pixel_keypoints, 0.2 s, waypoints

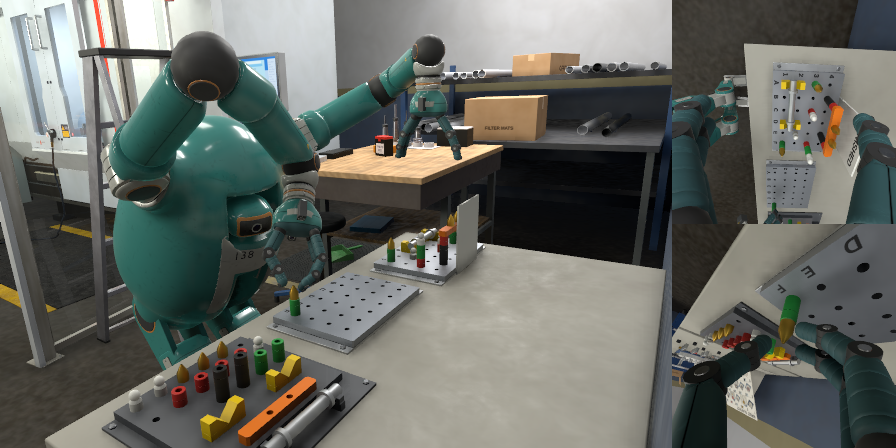R -73 96 836, -2 91 -42, 96 14 25, 21, tips 0 -20 145, 12 18 147, -12 18 146. L 224 -173 1174, 5 96 27, 81 12 -57, 126, tips 0 75 145, 12 -74 147, -12 -74 147. Base. Camera 390, -4 -96 -27

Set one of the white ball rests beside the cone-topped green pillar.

R454466471440561477460564473t500501500i500500499m500500500 L591317500 B500500500
